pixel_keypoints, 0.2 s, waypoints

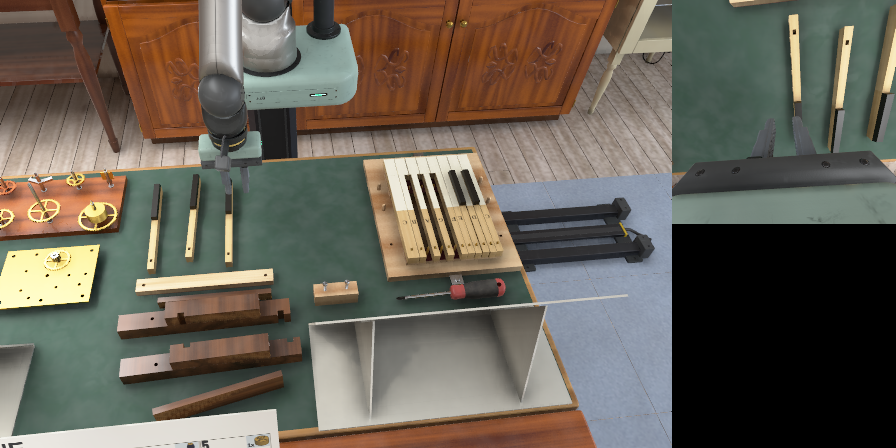R -196 -75 1112, -2 64 77, -99 8 -9, 23. Base. Camera 891, 2 -64 -76

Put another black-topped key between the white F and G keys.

R382381508402447508380449508
